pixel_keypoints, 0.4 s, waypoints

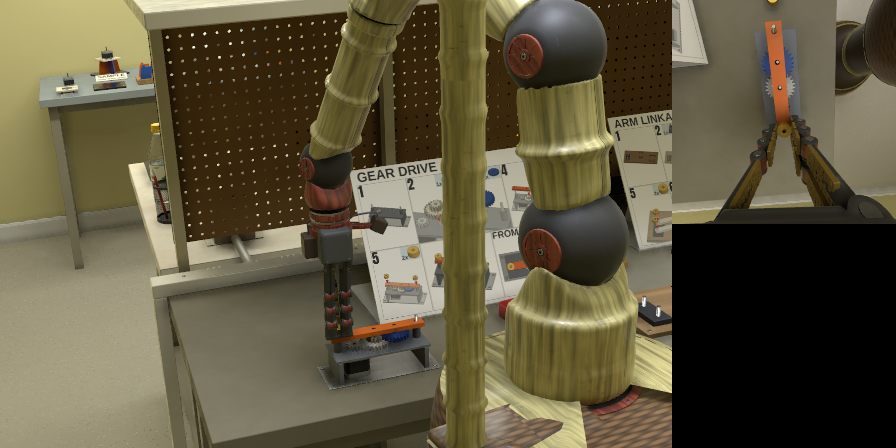R 0 165 1502, 6 94 34, 24 32 -92, 20. Base. Camera 783, -5 -93 -35

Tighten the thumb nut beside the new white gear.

R495547501505641496493650506 B500500500
